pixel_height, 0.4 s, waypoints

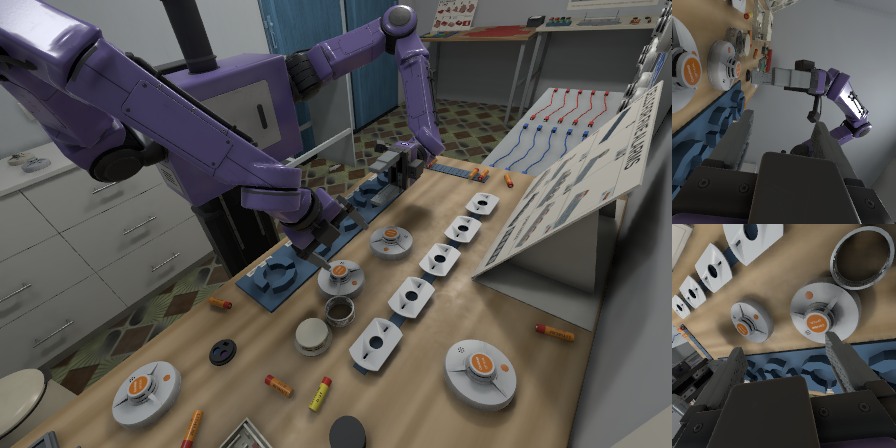R -38 385 424, 37 86 34, -76 50 -43, 94. L 46 344 548, -65 0 -76, 0 -100 0, 70. Base. Camera 485, -8 62 78, 99 13 0

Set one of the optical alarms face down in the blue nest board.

R343250084471510539500 L377184141500500500500 B500500500
